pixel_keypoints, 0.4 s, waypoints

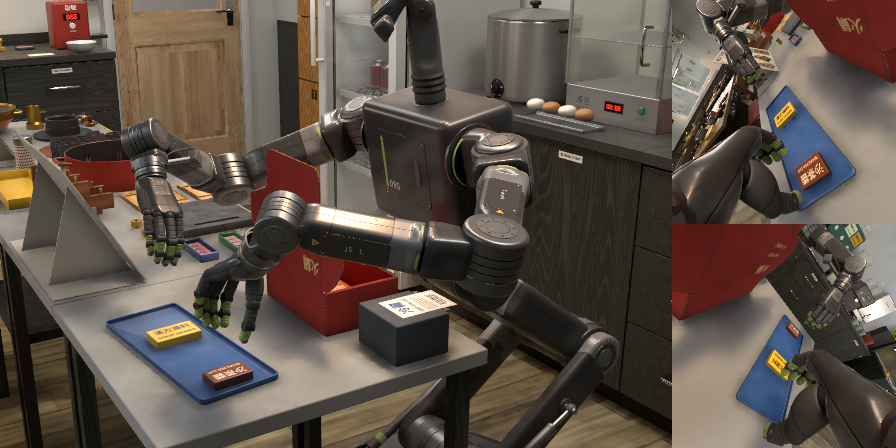R -328 53 1648, -17 97 19, 57 25 -78, 70, tips 15 4 125, 21 89 126, 4 89 126, -12 90 122, -27 90 109. L -162 161 1375, -16 97 18, 60 24 -76, 52, tips 15 -14 124, 21 -81 126, 4 -80 125, -12 -82 121, -28 -84 109. Base. Camera 1443, -1 -95 -31

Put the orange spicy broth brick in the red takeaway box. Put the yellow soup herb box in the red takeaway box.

R347502424325588427350613422t500499500i500500500m500500500r500501500l500502500 L404546508405667506380643508t499501500i500500500m500500500r500500500l500501500
